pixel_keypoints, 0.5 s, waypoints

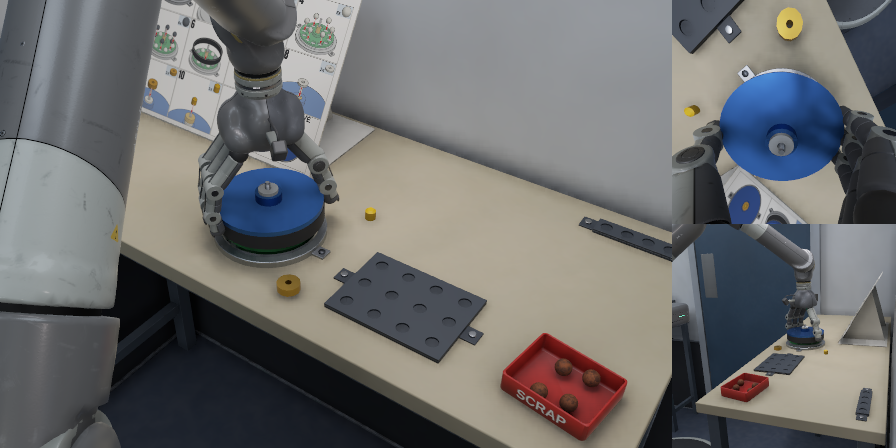R -97 -33 1095, 0 79 61, -96 16 -21, 148, tips 0 -91 175, 30 75 178, 0 81 179, -30 75 179. Camera 701, 0 -79 -61

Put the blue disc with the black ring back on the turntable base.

R425366508482462506377488509t500525507i500483502m500486503r500484502
